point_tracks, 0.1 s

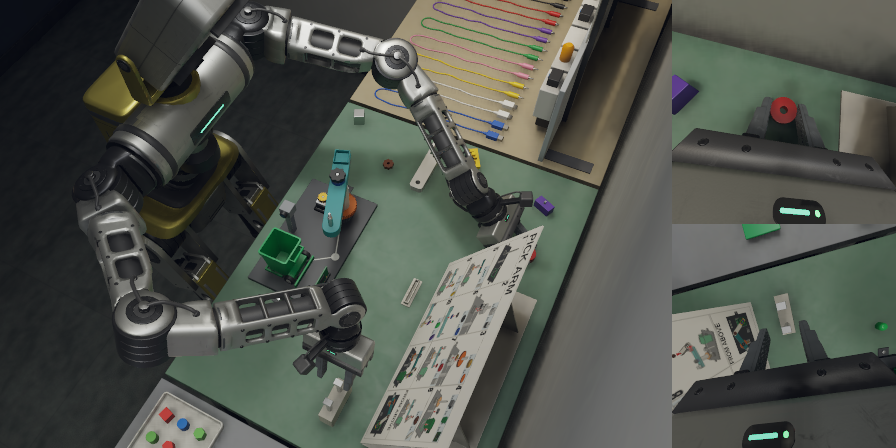R -1 268 1129, -5 71 71, -88 -37 30, 42. L 403 58 1360, 67 63 39, -47 77 -44, 34. Base. Camera 1231, -7 -53 -85
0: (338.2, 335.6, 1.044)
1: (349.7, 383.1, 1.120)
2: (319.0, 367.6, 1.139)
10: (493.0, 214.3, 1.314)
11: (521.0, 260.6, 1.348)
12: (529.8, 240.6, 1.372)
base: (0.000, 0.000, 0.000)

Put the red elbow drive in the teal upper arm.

0: (338.1, 335.6, 1.044)
1: (349.7, 383.1, 1.120)
2: (318.9, 367.6, 1.138)
10: (492.5, 204.3, 1.287)
11: (523.4, 246.2, 1.328)
12: (527.2, 238.3, 1.337)
